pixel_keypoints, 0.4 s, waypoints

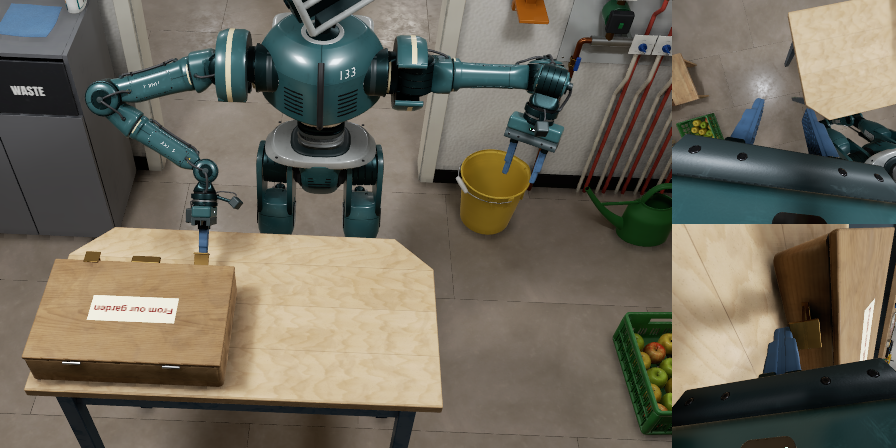R -337 75 1941, -4 100 5, 0 5 -100, 0. L 399 -112 1660, -20 86 47, -89 -35 27, 50. Base. Camera 1586, 3 -66 -75

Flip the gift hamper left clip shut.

R369472495368542497366544493 L699346500 B500500500
